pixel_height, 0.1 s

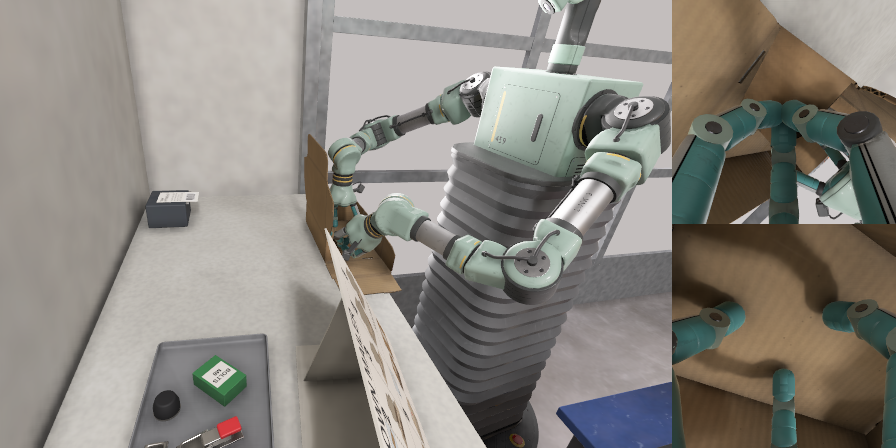R 51 530 1037, 1 100 -3, 27 -3 -96, 60, tips 0 -38 147, 33 19 147, -33 19 147. L 61 490 867, -40 69 60, -91 -37 -18, 0, tips 0 6 146, 5 -5 147, -7 -4 146. Base. Camera 549, 4 44 90, 100 -8 0

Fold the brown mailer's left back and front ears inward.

R338230011498499499502t500498501i500500500m500500500 L342249059486523492500t500498498i495503498m502500499
